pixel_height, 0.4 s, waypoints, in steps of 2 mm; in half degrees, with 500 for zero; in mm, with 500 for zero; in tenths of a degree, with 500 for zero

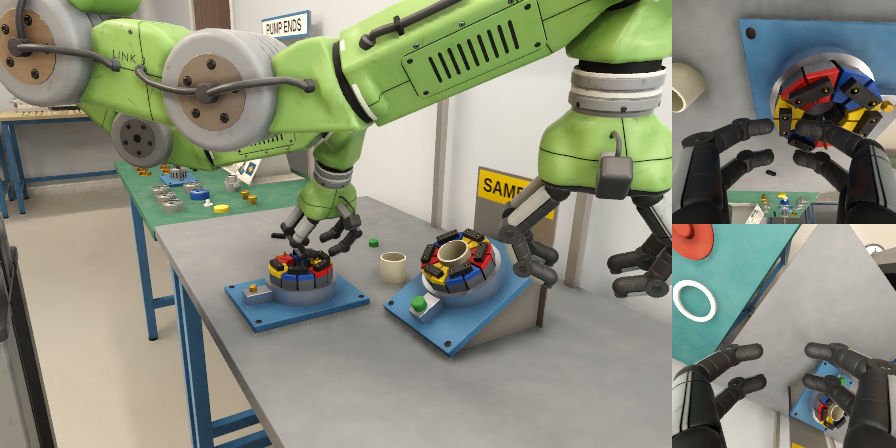R 211 182 398, 5 99 13, -93 1 36, 40, tips 18 -28 131, 18 28 131, -18 27 130, -18 -27 130. L -33 313 820, -17 93 33, -89 0 -46, 20, tips 19 18 130, 18 -18 131, -18 -18 130, -18 18 130. Base. Camera 1263, 0 31 95, 100 1 0

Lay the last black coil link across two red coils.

R581280541500500500499t500500500i500500500m500500500r500500500 L316232486500496500502t500501500i500499499m500499500r500501500 B500500500
